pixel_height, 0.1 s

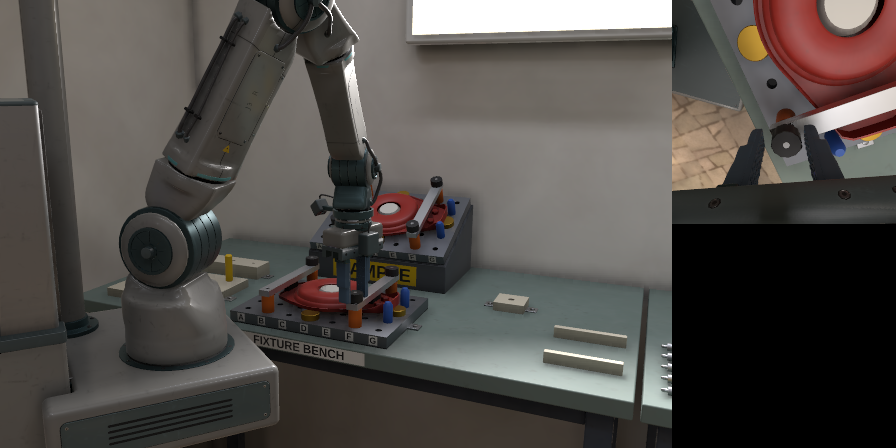R 30 371 1120, 1 100 -1, 66 0 75, 37. Base. Camera 455, 0 22 98, 100 0 0

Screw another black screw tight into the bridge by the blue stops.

R353292084500441501500 B500500500
